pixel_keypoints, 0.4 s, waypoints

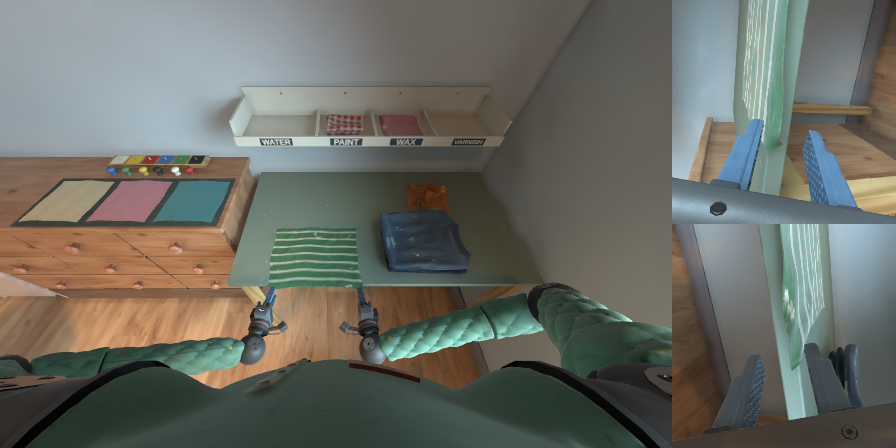R 96 275 877, -11 -58 81, -9 -80 -59, 36. L -247 275 878, 10 -58 81, -10 80 59, 36. Base. Head 0 52. Camera 1620, 0 -61 -79

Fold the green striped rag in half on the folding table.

R529636517 L426636518438600516437587517 B500500500
